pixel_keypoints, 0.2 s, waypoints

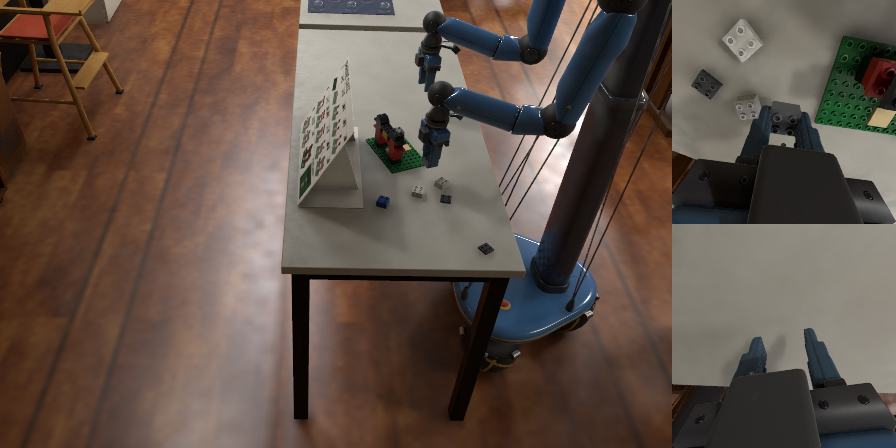R 311 -485 2186, -3 74 67, -26 -66 71, 46. L 286 -195 1907, -3 74 67, -38 -63 68, 30. Base. Camera 1203, 4 -74 -67

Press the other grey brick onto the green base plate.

R592243500 L595346516588393511592398522
